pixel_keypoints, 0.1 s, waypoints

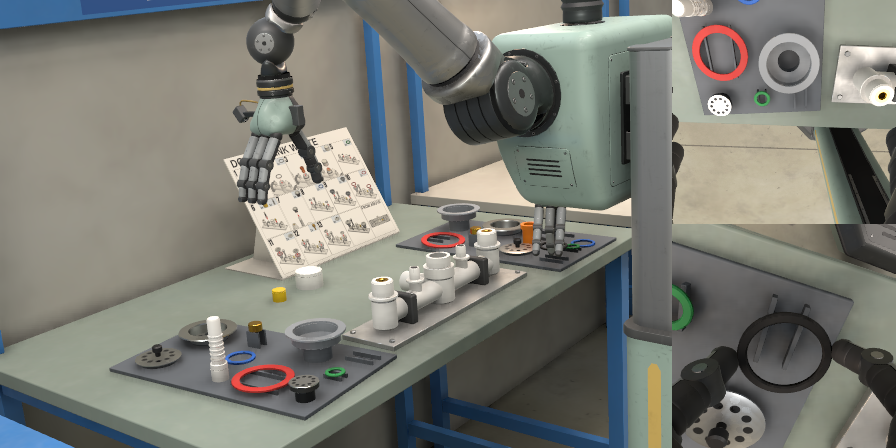R 466 38 2039, 9 96 25, -33 26 -91, 57, tips 0 -38 144, 23 99 132, 0 37 147, -23 100 131. L -84 -67 1580, 9 96 25, 68 -24 69, 126, tips 0 76 145, 23 -74 147, 0 -74 147, -23 -74 147. Base. Camera 641, -9 -96 -25

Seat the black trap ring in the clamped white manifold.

R706418496710494495706507498t500500501i500504496m500499500r500504496 L441332500479425500417453500
